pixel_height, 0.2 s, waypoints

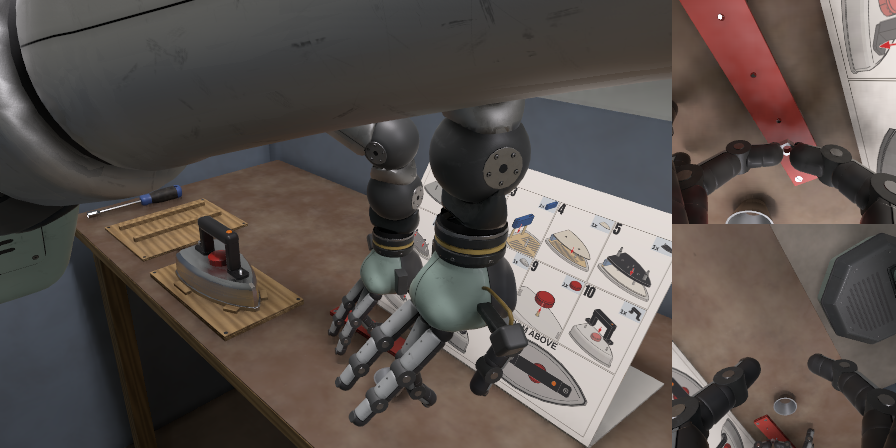R 111 373 422, 0 100 0, -97 0 -26, 36, tips 0 -28 145, 23 102 130, 0 26 146, -23 102 129. L 79 525 716, 0 100 0, 98 0 19, 4, tips 0 13 129, 23 -84 142, 0 -8 131, -23 -82 143. Base. Camera 550, 0 43 90, 100 1 0

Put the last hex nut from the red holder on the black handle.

R453385177501500500501t500499500i500501500m500500500r500501499 L379296085500484500496t500496498i500502501m500506497r500500500 B500500500
